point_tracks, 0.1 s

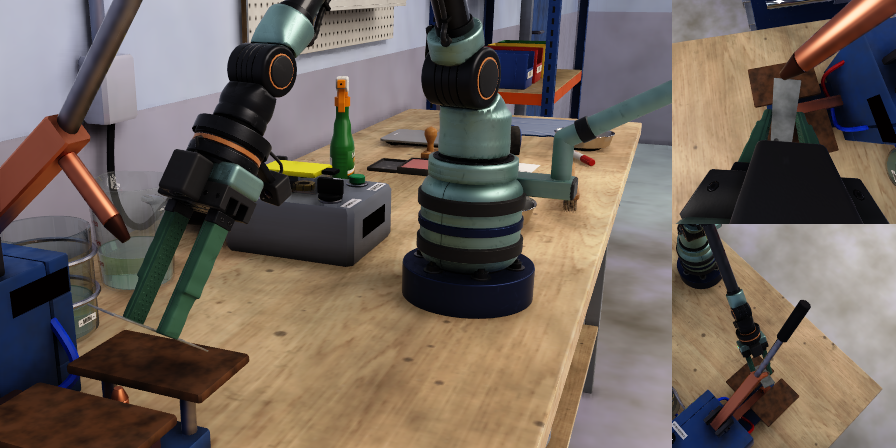R -150 76 655, -37 91 -19, -76 -18 62, 35. Camera 401, 0 -96 -29
0: (210.9, 184.2, 0.677)
1: (175.0, 323.1, 0.638)
2: (133.9, 306.5, 0.672)

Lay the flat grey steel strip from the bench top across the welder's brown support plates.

0: (186.5, 192.8, 0.672)
1: (132.2, 326.6, 0.642)
2: (117.1, 319.7, 0.655)
